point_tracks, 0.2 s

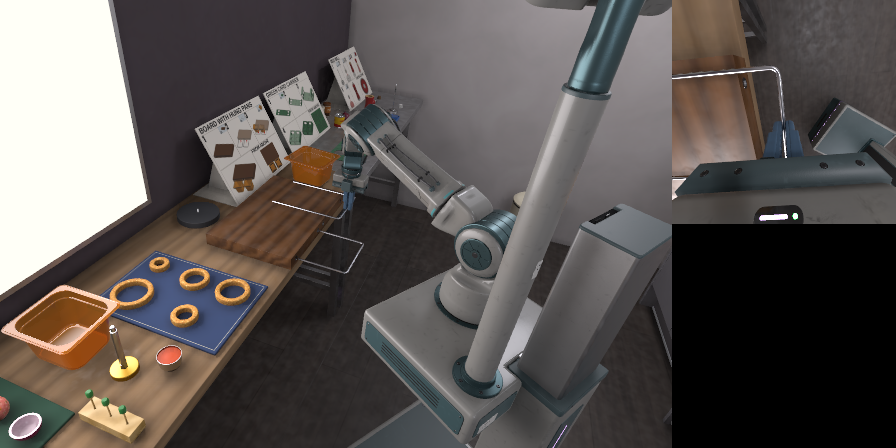R 42 -64 1511, -7 83 55, 93 26 -27, 5. Base. Camera 833, 7 -83 -55
0: (350.1, 173.6, 1.444)
1: (343.6, 203.6, 1.514)
2: (350.4, 205.4, 1.508)
base: (0.000, 0.000, 0.000)

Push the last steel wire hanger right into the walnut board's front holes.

0: (351.2, 173.6, 1.443)
1: (345.5, 204.0, 1.512)
2: (350.9, 205.4, 1.506)
